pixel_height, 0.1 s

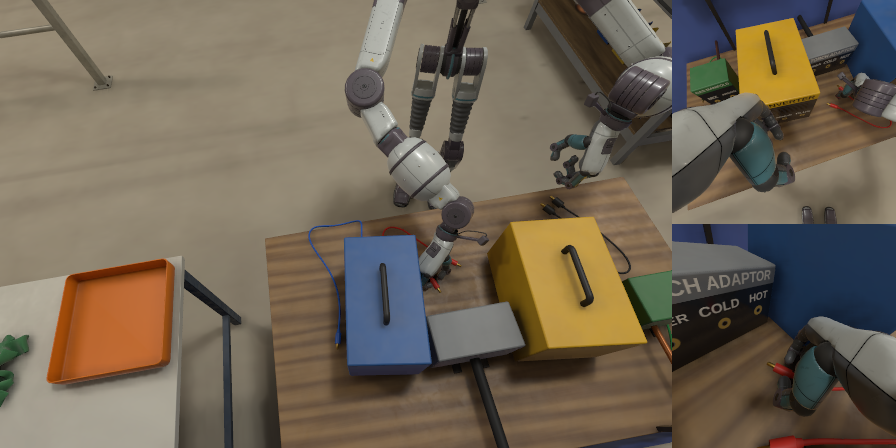R 245 1139 385, 17 95 -26, -84 0 -55, 13, tips 24 34 134, 26 82 135, 9 54 92. L 552 861 617, -39 85 35, -16 -44 89, 13, tips 24 -34 133, 26 -82 135, 9 -54 93. Base. Camera 1148, -5 88 47, 100 6 0

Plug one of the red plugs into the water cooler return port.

R433281006500500500499t501499499i500499500m500500500 L553166287500500500499t500500500i500499500m500500500 B500500500
